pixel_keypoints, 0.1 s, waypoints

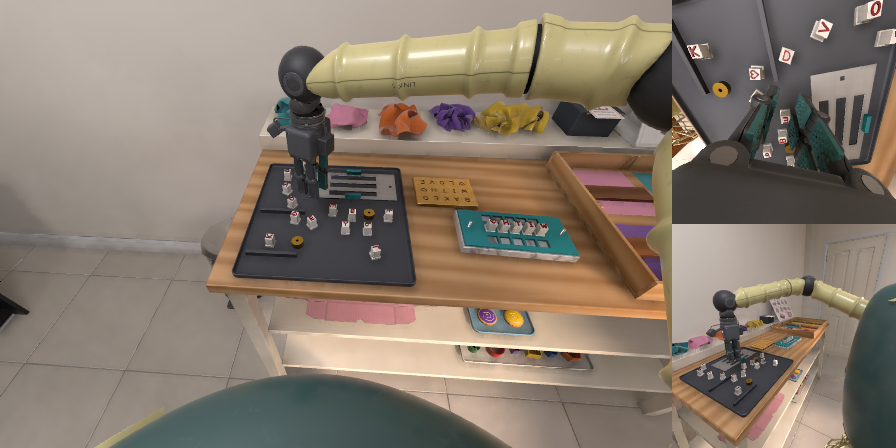R -52 -90 664, 1 69 72, 51 -62 59, 24. Camera 1353, 0 -68 -73

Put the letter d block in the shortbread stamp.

R454382540455457537465442535
